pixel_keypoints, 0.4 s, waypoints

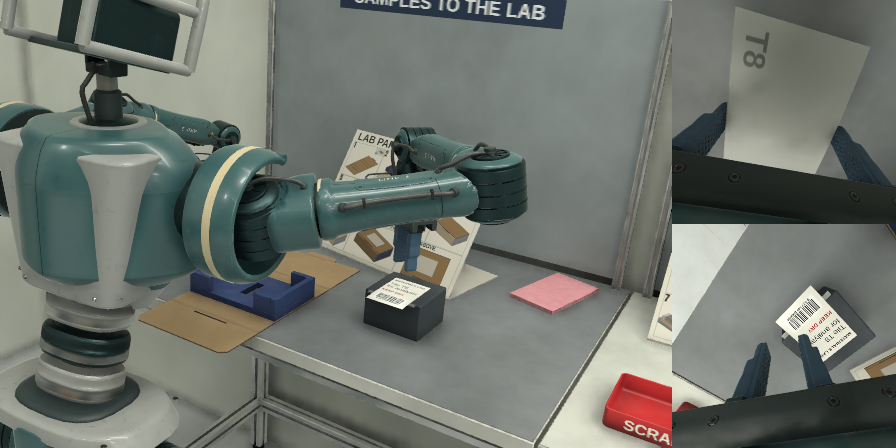R 123 63 1301, -6 94 34, -38 -34 86, 32. L -253 -14 1760, 1 90 44, 54 -38 75, 109. Base. Camera 665, 6 -94 -34

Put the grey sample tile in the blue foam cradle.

R574456500 L390393491406453483382474500 B500500500
